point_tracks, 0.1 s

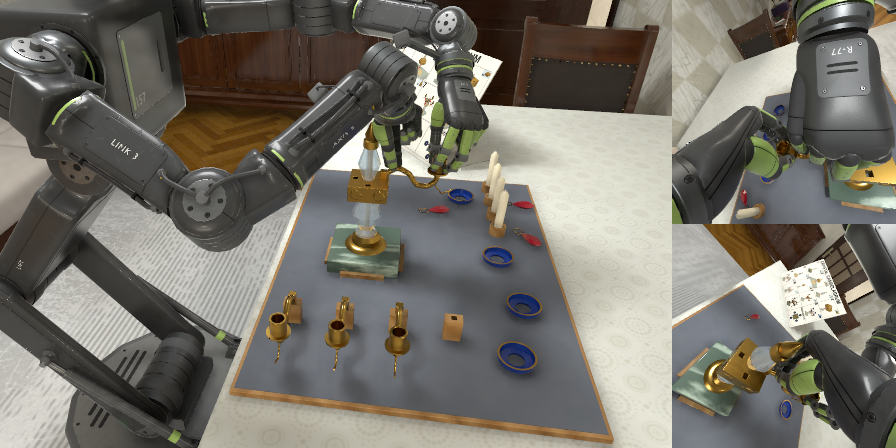R 97 -106 907, 17 80 57, 10 -59 80, 0, tips 15 43 123, 23 53 125, 6 54 126, -10 41 63, -21 40 57. L 173 -106 895, -23 86 46, -31 -51 80, 13, tips 14 -30 124, 25 -56 125, 4 -61 125, -10 -43 56, -22 -42 51. Base. Camera 616, 1 -84 -54
0: (383.6, 95.2, 0.839)
1: (391.7, 164.0, 0.899)
2: (391.8, 158.2, 0.915)
3: (0.015, 0.043, 0.123)
4: (0.023, 0.053, 0.125)
5: (0.006, 0.054, 0.126)
6: (-0.010, 0.041, 0.063)
7: (-0.021, 0.040, 0.057)
10: (461.0, 91.7, 0.840)
11: (432.8, 156.7, 0.908)
12: (441.8, 164.8, 0.882)
13: (0.014, -0.030, 0.124)
14: (0.025, -0.056, 0.125)
15: (0.004, -0.061, 0.125)
16: (-0.010, -0.043, 0.056)
17: (-0.022, -0.042, 0.051)
base: (0.000, 0.000, 0.000)

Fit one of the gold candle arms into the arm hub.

0: (384.2, 101.1, 0.843)
1: (391.7, 169.6, 0.902)
2: (391.9, 163.6, 0.919)
3: (0.016, 0.046, 0.122)
4: (0.023, 0.052, 0.124)
5: (0.006, 0.048, 0.123)
10: (461.9, 93.4, 0.843)
11: (435.3, 159.3, 0.907)
12: (440.9, 164.4, 0.891)
13: (0.011, -0.059, 0.112)
14: (0.022, -0.044, 0.120)
15: (0.005, -0.043, 0.116)
16: (-0.011, -0.044, 0.055)
17: (-0.021, -0.041, 0.051)
